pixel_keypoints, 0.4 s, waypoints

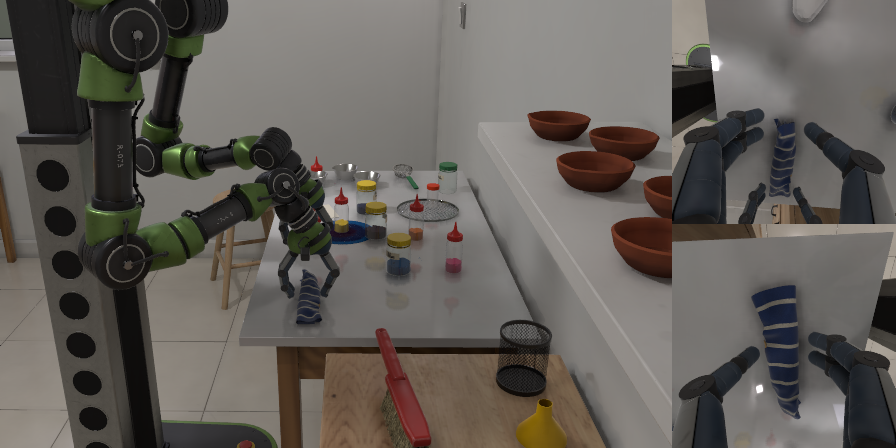R -60 138 1488, -5 93 37, -100 -5 -3, 53, tips 0 -36 146, 12 35 147, -12 35 147. L -70 41 1632, 1 93 37, 100 -1 1, 44, tips 0 31 145, 12 -30 147, -12 -30 147. Base. Camera 728, -1 -93 -37

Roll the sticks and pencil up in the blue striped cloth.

R472518521491595520454593521t500499500i500501500m500501500 L468452500484525500455525500t500500500i500499500m500500500 B500500500
